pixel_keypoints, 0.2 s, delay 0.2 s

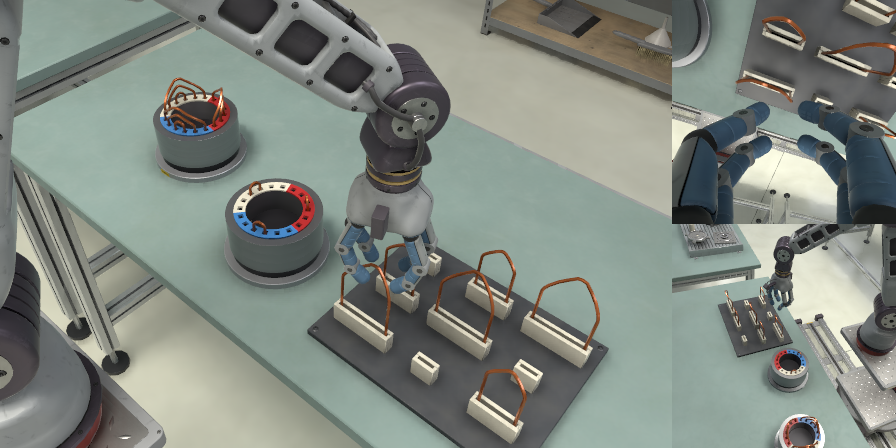R 59 53 811, -1 70 71, 94 25 -23, 25, tips 18 -20 146, 18 21 146, -18 21 147, -18 -20 146. Base. Camera 1636, 1 -71 -71

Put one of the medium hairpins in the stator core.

R600494464572600461605601473t500500500i500499500m500499500r500500500
